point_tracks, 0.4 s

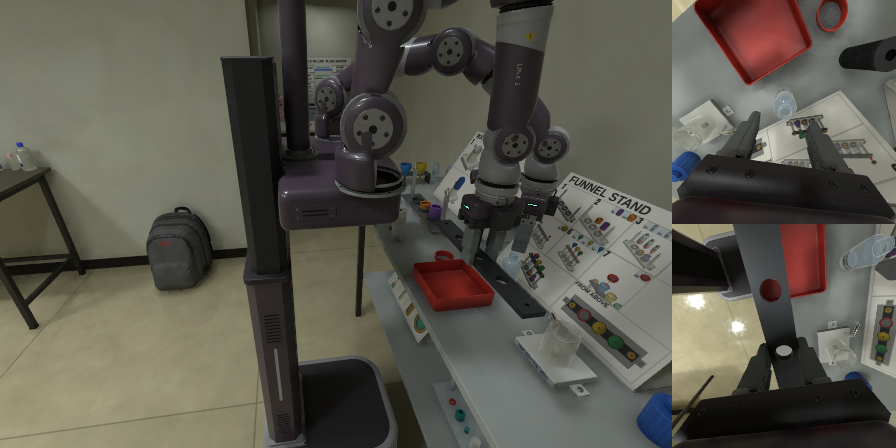R 279 61 632, -1 89 46, 99 -7 14, 38. L 433 37 760, 0 89 46, 52 -39 76, 64. Base. Camera 533, 0 -89 -46
0: (492.4, 197.6, 0.577)
1: (464.5, 255.6, 0.628)
2: (491.9, 253.2, 0.637)
10: (534.6, 190.9, 0.705)
11: (521.4, 231.3, 0.792)
12: (518.2, 246.8, 0.728)
base: (0.000, 0.000, 0.000)

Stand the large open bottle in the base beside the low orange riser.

0: (492.4, 197.3, 0.577)
1: (466.7, 255.2, 0.629)
2: (489.8, 253.2, 0.636)
10: (526.3, 209.9, 0.729)
11: (514.3, 247.1, 0.817)
12: (510.6, 263.3, 0.753)
